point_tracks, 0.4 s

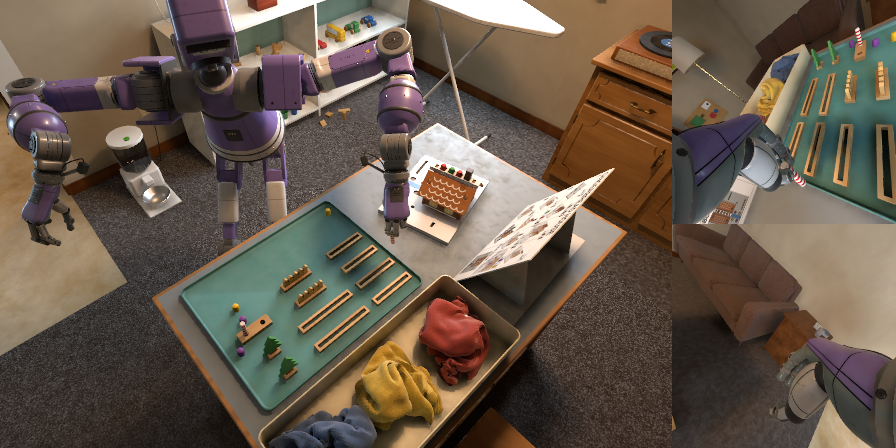R -690 24 1060, 1 65 76, -41 69 -59, 34, tips 15 22 125, 24 71 126, 6 71 125, -10 40 66. L 150 14 1136, 11 64 76, 4 -77 64, 3, tips 14 -36 124, 24 -55 126, 6 -54 125, -10 -43 56. Base. Camera 1816, -1 -65 -76
0: (34.4, 199.1, 0.969)
1: (69.0, 225.0, 1.076)
2: (52.0, 240.0, 1.044)
3: (0.015, 0.022, 0.125)
4: (0.024, 0.071, 0.126)
5: (0.006, 0.071, 0.125)
6: (-0.010, 0.040, 0.066)
10: (390.6, 197.6, 1.044)
11: (390.7, 224.9, 1.143)
12: (391.0, 231.4, 1.128)
13: (0.014, -0.036, 0.124)
14: (0.024, -0.055, 0.126)
15: (0.006, -0.054, 0.125)
16: (-0.010, -0.043, 0.056)
base: (0.000, 0.000, 0.000)

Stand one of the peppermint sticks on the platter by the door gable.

0: (34.6, 199.1, 0.969)
1: (69.1, 224.9, 1.076)
2: (52.0, 240.0, 1.044)
10: (403.4, 178.9, 1.097)
11: (403.1, 206.1, 1.197)
12: (403.8, 211.5, 1.184)
13: (0.016, -0.046, 0.121)
14: (0.022, -0.049, 0.124)
15: (0.006, -0.050, 0.123)
16: (-0.010, -0.042, 0.056)
base: (0.000, 0.000, 0.001)
